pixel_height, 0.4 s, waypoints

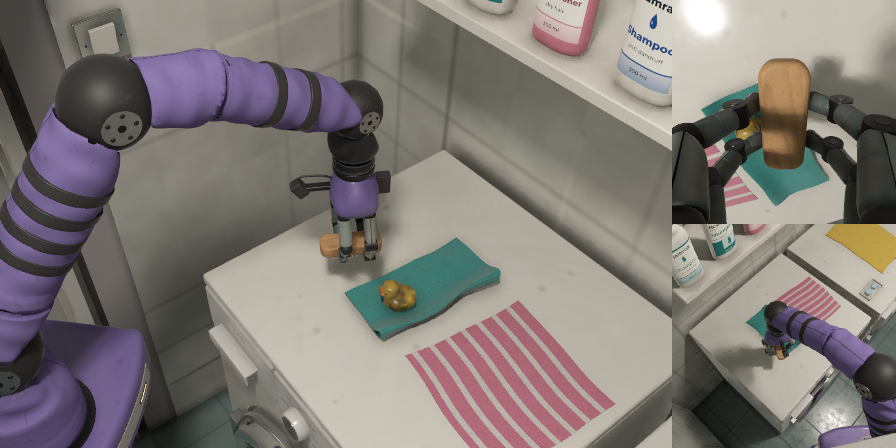R 13 827 789, -1 100 0, -15 0 99, 31, tips 19 -23 146, 18 24 146, -18 23 146, -18 -24 146. Camera 941, -1 71 71, 100 2 0

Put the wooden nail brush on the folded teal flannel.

R430233105501442499485t500514495i500481494m500482493r500519493
